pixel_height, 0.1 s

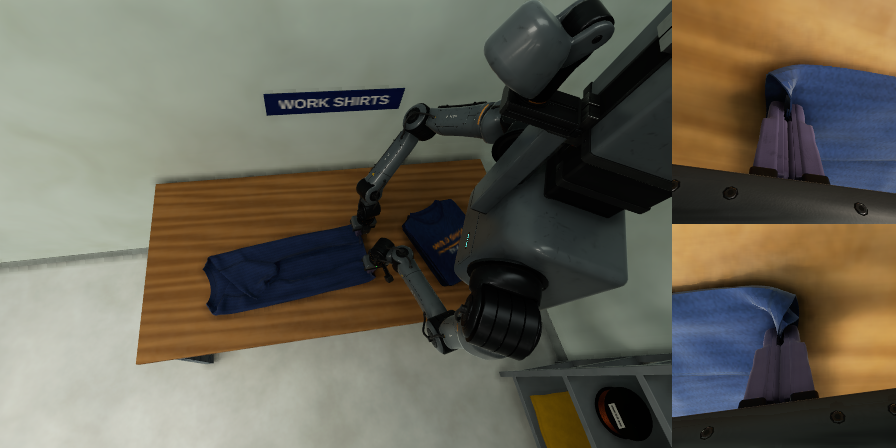R 196 1233 573, -5 100 -1, 97 5 25, 4. L 238 1233 408, -5 100 -1, -97 -5 -25, 4. Base. Camera 1271, 7 89 44, 100 -8 0

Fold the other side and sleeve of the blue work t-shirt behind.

R358232027500500500497 L369269027500500500497
